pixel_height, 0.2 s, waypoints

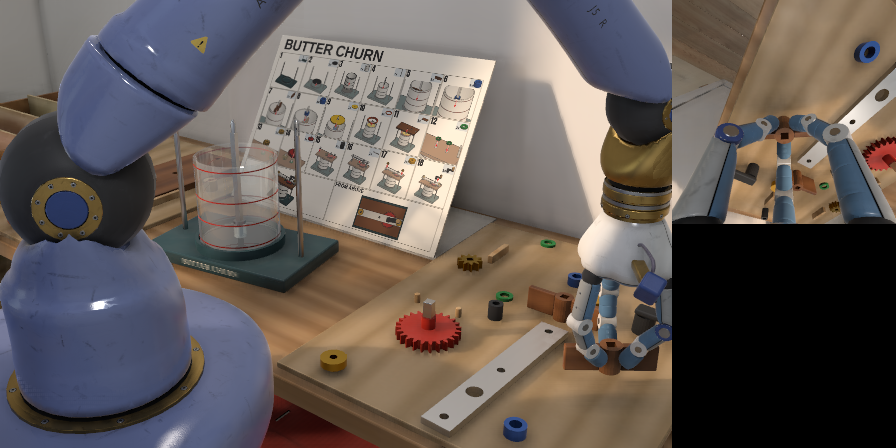R 273 413 640, 0 100 0, -78 0 63, 19, tips 0 -16 147, 14 8 147, -19 11 147. Base. Camera 475, -1 39 92, 100 1 0

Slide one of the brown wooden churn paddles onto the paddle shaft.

R612323088500500500483t500509496i493496495m510494496 B500500500
